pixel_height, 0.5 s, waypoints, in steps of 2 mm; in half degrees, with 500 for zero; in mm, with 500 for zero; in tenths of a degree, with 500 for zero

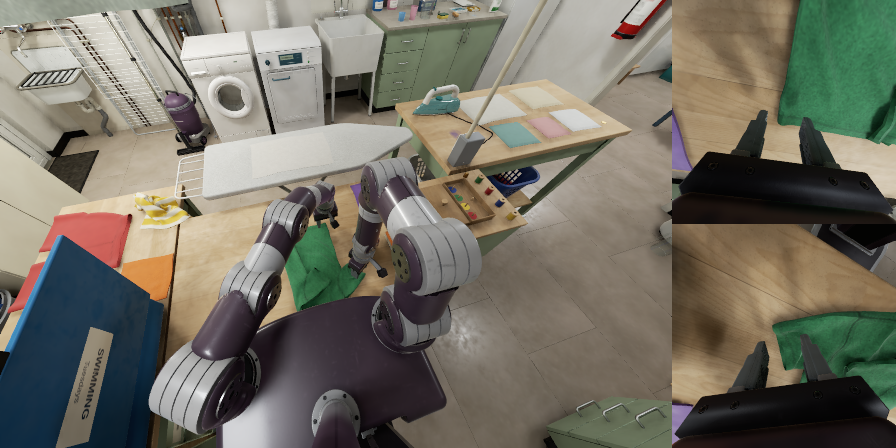R 88 803 325, 0 100 0, -62 0 -79, 46. L -47 796 535, -3 99 10, -96 0 -29, 46. Base. Camera 1642, 0 83 55, 100 0 0

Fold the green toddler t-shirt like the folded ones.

R358271407500499500500 L324225408495500499500 B500500500
